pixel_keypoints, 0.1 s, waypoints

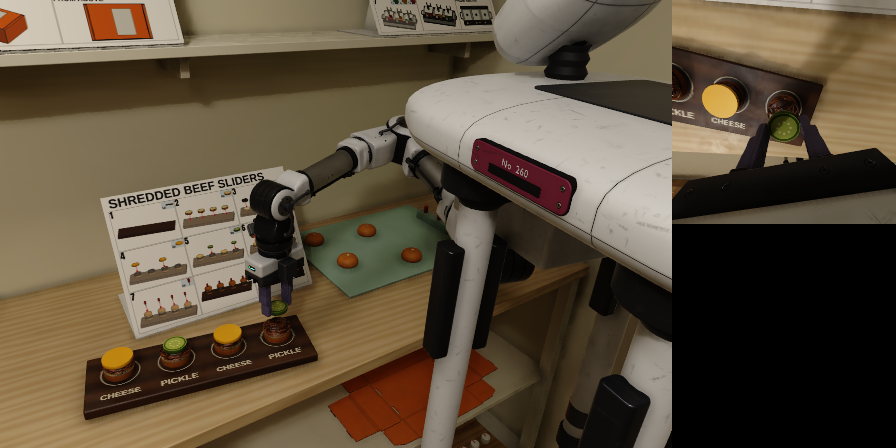R -118 159 986, -2 90 43, 66 -31 68, 43. Base. Camera 673, 2 -90 -43

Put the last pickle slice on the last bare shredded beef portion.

R438552508430639510450620506 B501500500
